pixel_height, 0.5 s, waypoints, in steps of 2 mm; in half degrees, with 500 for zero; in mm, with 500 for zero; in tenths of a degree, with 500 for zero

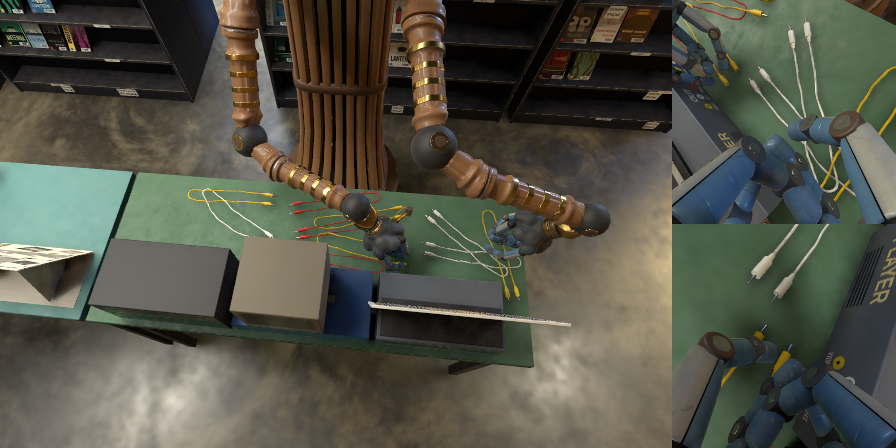R 178 1225 437, 53 82 -23, -31 -7 -95, 25, tips 0 -22 176, -25 0 113, 0 23 179, 12 0 158. L 432 1125 455, -56 82 15, 27 0 96, 21, tips 0 19 176, -25 0 114, 0 -22 179, 12 0 157. Base. Camera 2061, -2 91 41, 100 3 0

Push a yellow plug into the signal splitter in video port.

R402253418500502500497t500503499i499500500r502500499 L490239468500500500501t500500500i500500500m500500500r502500499 B500500500
